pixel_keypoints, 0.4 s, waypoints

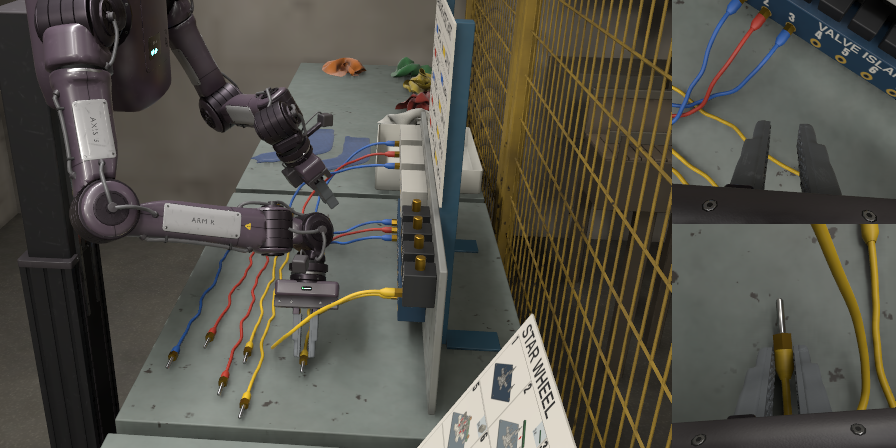R -55 221 1309, -4 99 -15, -100 -4 4, 14. L -15 -51 1533, 47 67 57, 44 38 -81, 20. Base. Camera 771, 2 -91 -42

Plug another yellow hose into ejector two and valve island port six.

R458482460476582450463585445 L459443509488503521476493516 B500500500
